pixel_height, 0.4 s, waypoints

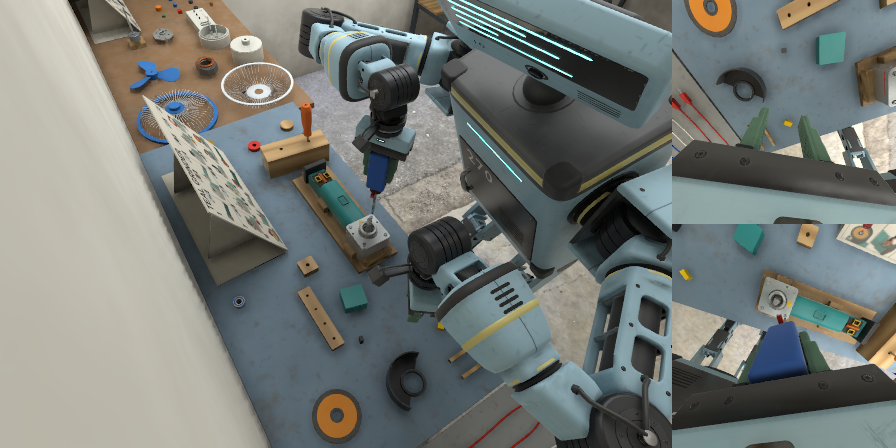R 111 627 601, -1 100 -5, -90 1 44, 43. L 166 693 320, 0 100 0, 9 0 100, 42. Base. Camera 861, 2 81 59, 100 -3 0

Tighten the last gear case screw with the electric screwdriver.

R378168244500500499458 L412304168 B500500500
